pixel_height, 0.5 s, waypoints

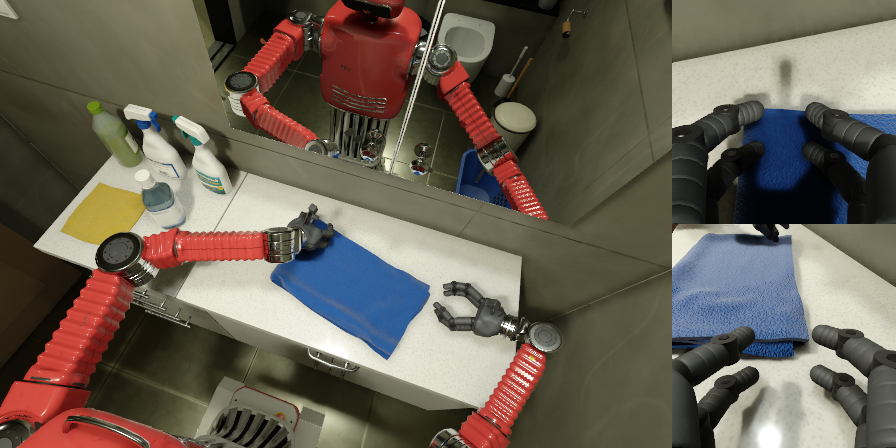R 330 880 271, -77 38 51, 55 0 83, 43, tips 18 -30 147, 18 29 147, -18 29 147, -18 -29 146. L -4 877 481, 38 71 59, 83 1 -56, 31, tips 18 24 147, 18 -23 147, -18 -23 147, -18 24 147. Camera 922, 4 87 49, 100 -5 0

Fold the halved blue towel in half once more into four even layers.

R443299043500500500501t500500500i500500500m500500500r500500500 L320228041502500502491t500495499i500508498m500508498r500492498
